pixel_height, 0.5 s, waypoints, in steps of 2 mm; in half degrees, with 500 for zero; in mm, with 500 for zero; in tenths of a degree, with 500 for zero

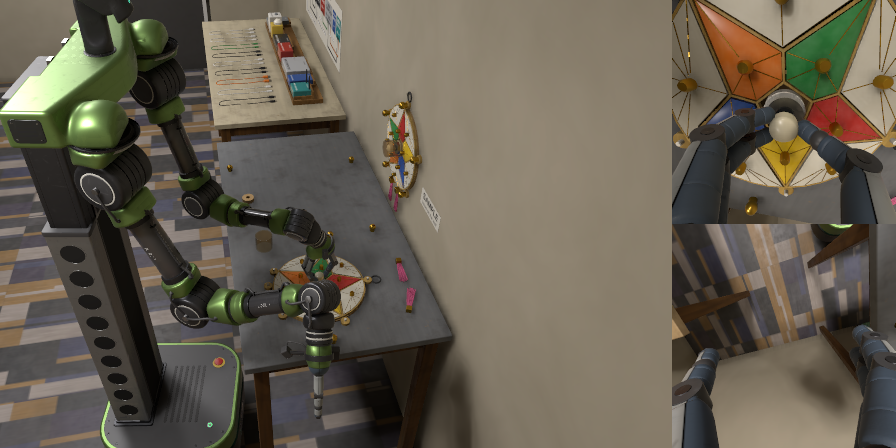R 0 1137 766, 0 100 0, -4 0 100, 126, tips 0 -75 146, 12 74 147, -12 74 147. L -4 1247 1237, -1 100 -1, 91 2 41, 20, tips 0 20 145, 12 -17 146, -12 -16 146. Base. Camera 2110, 2 64 77, 100 -4 0

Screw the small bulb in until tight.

Rt500500500i500500500m500500500 L318274431500530500485t500496499i500502499m500503499 B500500500
